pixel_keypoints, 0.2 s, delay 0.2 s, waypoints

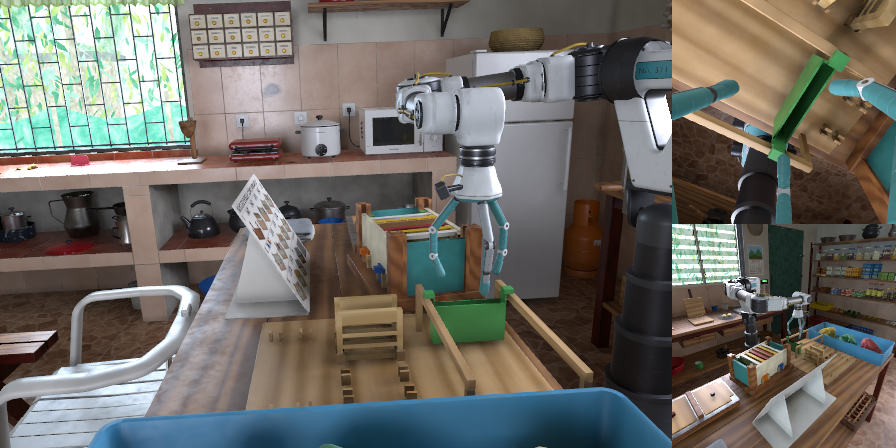R 249 94 904, 4 96 27, -4 -26 96, 103, tips 0 -58 199, 50 29 199, -50 29 199. Base. Camera 496, -4 -96 -26

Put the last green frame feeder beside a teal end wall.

R638490503647607499626568504t500500500i500500500m500500500 B500500500
